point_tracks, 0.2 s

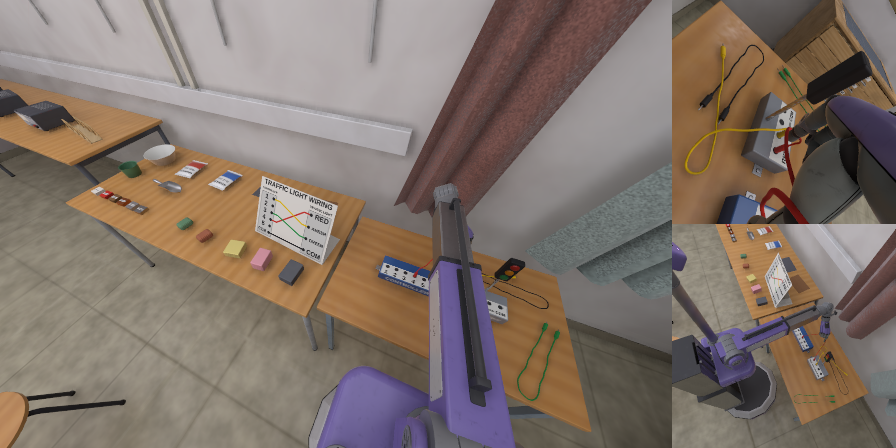R 474 87 896, -9 76 65, 81 43 -40, 52, tips 15 -1 122, 15 96 121, 6 36 86, -8 31 77, -18 32 70. Base. Head 23 49. Camera 926, 0 -66 -75
0: (467.5, 221.9, 0.818)
1: (444.4, 240.5, 0.910)
2: (462.7, 248.9, 0.882)
3: (0.015, -0.001, 0.122)
4: (0.015, 0.096, 0.121)
5: (0.006, 0.036, 0.086)
6: (-0.008, 0.031, 0.077)
7: (-0.018, 0.032, 0.070)
base: (0.000, 0.000, 0.000)
head: (0.401, 0.849)

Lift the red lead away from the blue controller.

0: (472.5, 225.8, 0.814)
1: (447.2, 244.1, 0.905)
2: (468.5, 253.9, 0.874)
3: (0.015, -0.008, 0.122)
4: (0.016, 0.101, 0.119)
6: (-0.008, 0.031, 0.078)
head: (0.399, 0.849)
